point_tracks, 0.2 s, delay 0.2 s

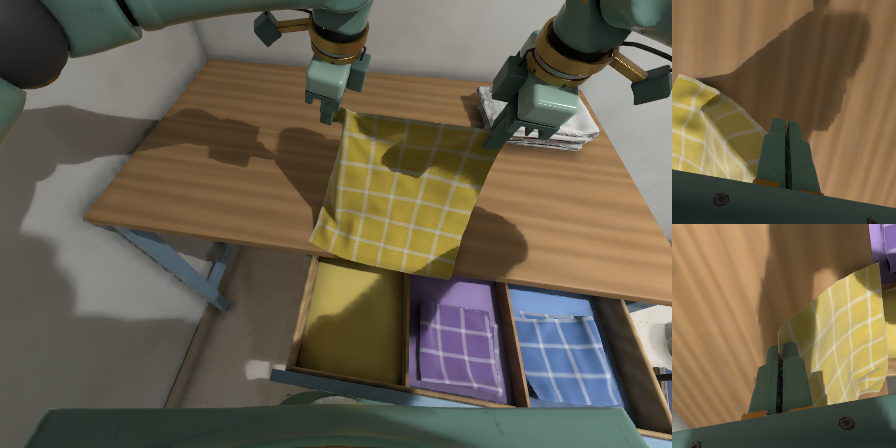R 232 -126 401, -1 34 94, -26 91 -33, 2. L -14 -182 452, -12 32 94, 26 -90 34, 2. Base. Head 0 57. Camera 1275, 0 -54 -84
0: (555.4, 65.3, 0.288)
1: (493.2, 131.8, 0.404)
2: (492.3, 143.7, 0.397)
10: (335.2, 46.2, 0.339)
11: (328.5, 108.4, 0.456)
12: (325.0, 118.5, 0.449)
base: (0.000, 0.000, 0.000)
head: (-0.002, 0.996)

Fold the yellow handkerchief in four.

0: (547.9, 59.9, 0.307)
1: (491.2, 122.9, 0.424)
2: (489.9, 133.4, 0.418)
10: (340.0, 40.0, 0.360)
11: (333.9, 99.7, 0.477)
12: (330.8, 108.7, 0.471)
